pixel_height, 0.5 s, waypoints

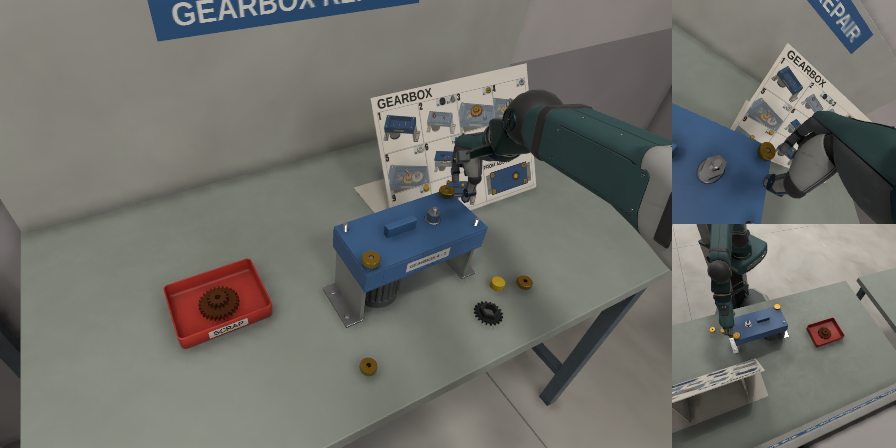R 246 511 649, 0 100 1, -14 -1 99, 24, tips 15 19 124, 15 74 125, 6 44 74. Base. Camera 699, 2 69 73, 100 -3 0

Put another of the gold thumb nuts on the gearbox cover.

R525231135500522500499t500500500i500500500m500500500 B500500500
